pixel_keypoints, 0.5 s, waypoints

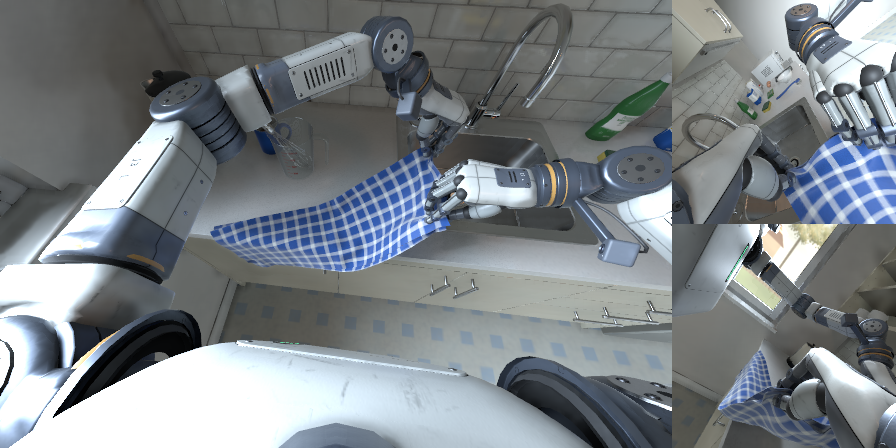R 170 -14 393, -46 35 81, -87 -36 -34, 0, tips 15 38 125, 22 49 125, 4 46 125, -13 47 122, -27 49 109. L 199 -149 453, 15 47 87, -99 9 12, 0, tips 15 -35 124, 19 -49 125, 4 -48 126, -13 -47 122, -28 -49 109. Head 7 61. Camera 1466, 0 -48 -88

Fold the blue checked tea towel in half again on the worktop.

R680411420606479445597471446t503530487i497484493m501494497r500500500l500500500 L621277433596375449608372448t502476491i500513495m501507496r500500500l500500500
